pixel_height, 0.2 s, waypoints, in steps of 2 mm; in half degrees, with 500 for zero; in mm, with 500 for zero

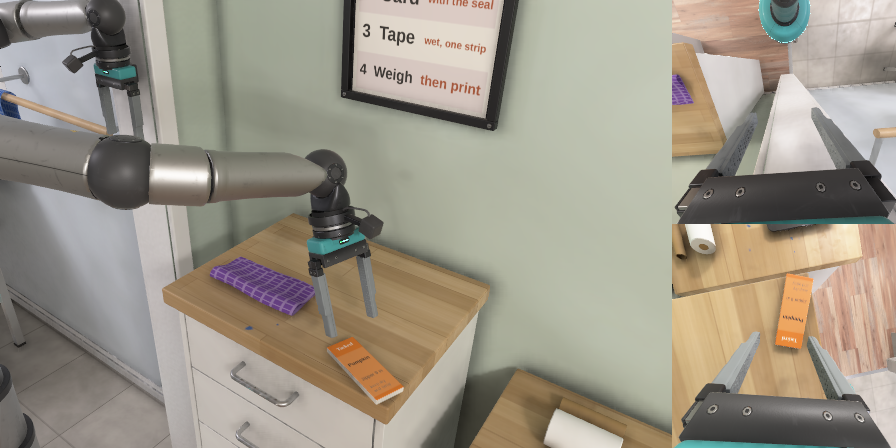R 37 538 683, 21 94 -27, -79 0 -62, 70. L -424 397 1099, 0 100 0, -82 0 58, 80. Camera 1617, 1 48 88, 100 -3 0

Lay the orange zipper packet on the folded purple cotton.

R357328540496505494500 L124132610
